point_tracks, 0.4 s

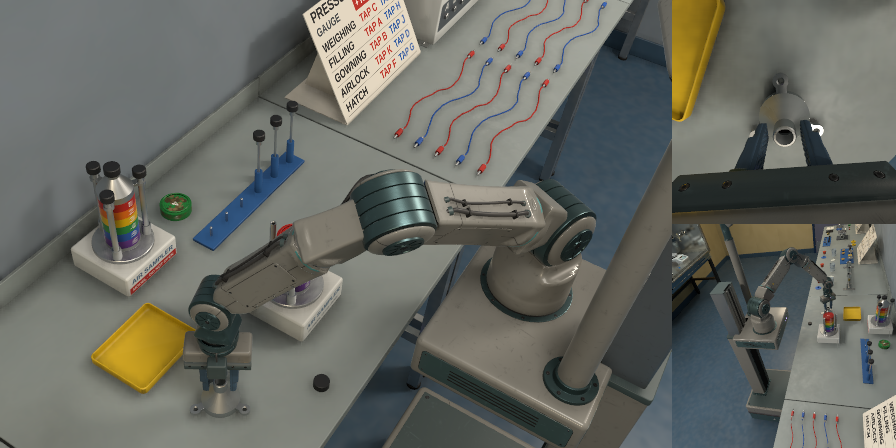R -204 279 1378, -8 70 71, 100 3 8, 36. Base. Camera 1249, 8 -70 -71
0: (217.0, 341.1, 1.293)
1: (202.8, 381.4, 1.376)
2: (235.0, 381.8, 1.380)
base: (0.000, 0.000, 0.000)

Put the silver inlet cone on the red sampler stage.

0: (217.6, 342.3, 1.295)
1: (213.6, 382.5, 1.379)
2: (225.1, 382.6, 1.381)
